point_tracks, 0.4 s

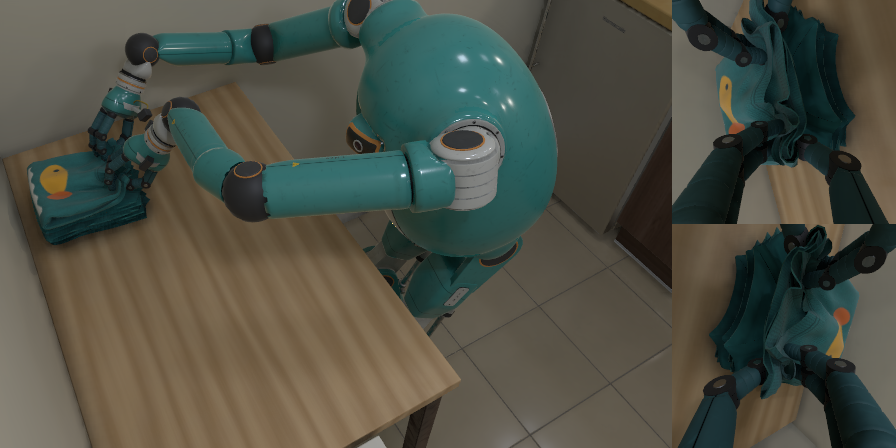R -503 -156 1319, -41 89 19, -42 -1 -91, 5, tips 0 -15 147, 12 7 146, -12 8 147. L -451 -85 1257, -69 50 52, 72 41 56, 2, tips 0 11 146, 12 -7 147, -12 -7 147. Base. Camera 1793, 0 -64 -76
0: (123.3, 100.1, 1.297)
1: (108.5, 151.9, 1.331)
2: (99.7, 150.6, 1.308)
3: (0.000, -0.015, 0.147)
4: (0.012, 0.007, 0.146)
5: (-0.012, 0.008, 0.147)
10: (148.6, 149.5, 1.195)
11: (122.6, 184.2, 1.263)
12: (113.0, 179.5, 1.251)
13: (0.000, 0.011, 0.146)
14: (0.012, -0.007, 0.147)
15: (-0.012, -0.007, 0.147)
base: (0.000, 0.000, 0.000)

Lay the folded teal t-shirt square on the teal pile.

0: (120.3, 99.9, 1.290)
1: (108.9, 152.5, 1.332)
2: (93.3, 150.2, 1.293)
3: (0.000, -0.023, 0.145)
4: (0.012, 0.023, 0.146)
5: (-0.012, 0.023, 0.146)
10: (143.6, 146.9, 1.189)
11: (122.0, 184.0, 1.263)
12: (103.6, 175.0, 1.239)
13: (0.000, 0.022, 0.145)
14: (0.012, -0.021, 0.147)
15: (-0.012, -0.021, 0.147)
